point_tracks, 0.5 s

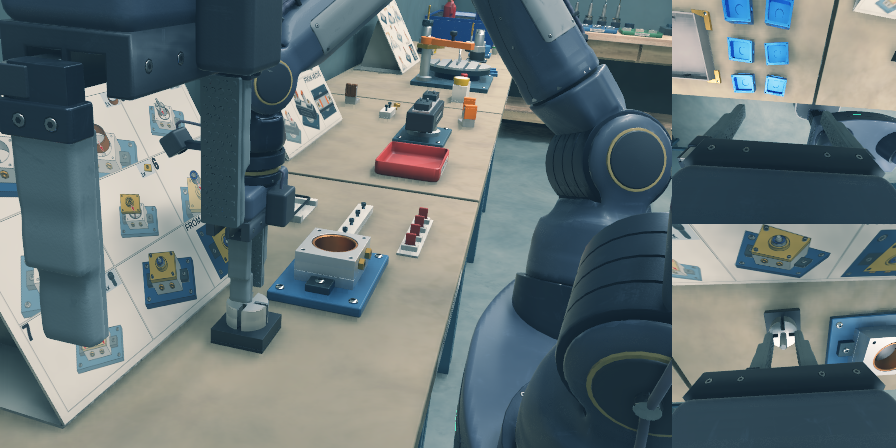R -96 64 744, -7 93 37, 26 -34 90, 30. L -73 9 290, -7 93 36, 27 -33 90, 110. Base. Camera 402, 7 -93 -36
0: (248.9, 176.3, 0.700)
1: (237.5, 291.5, 0.722)
2: (255.1, 272.3, 0.767)
10: (152.9, -63.5, 0.246)
11: (225.8, 197.0, 0.349)
12: (64.9, 312.6, 0.232)
base: (0.000, 0.000, 0.000)

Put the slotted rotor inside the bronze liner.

0: (249.6, 176.1, 0.700)
1: (243.7, 285.3, 0.735)
2: (250.9, 277.7, 0.753)
10: (152.9, -63.4, 0.247)
11: (225.5, 197.1, 0.349)
12: (64.5, 312.4, 0.232)
